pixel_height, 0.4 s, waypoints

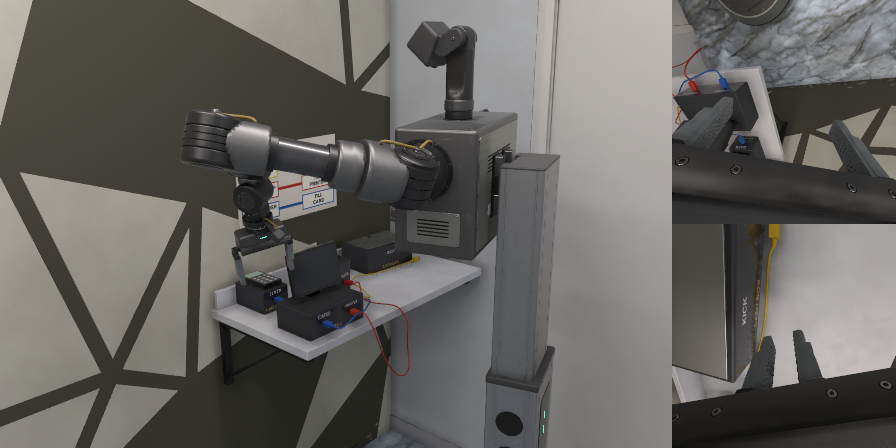R 218 667 2136, -12 98 18, 88 18 -44, 22. L -178 518 1445, 7 97 23, -91 15 -38, 110. Base. Camera 784, -1 27 96, 100 3 0

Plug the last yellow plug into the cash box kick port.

R418248052499556515500 L266271266 B500500500
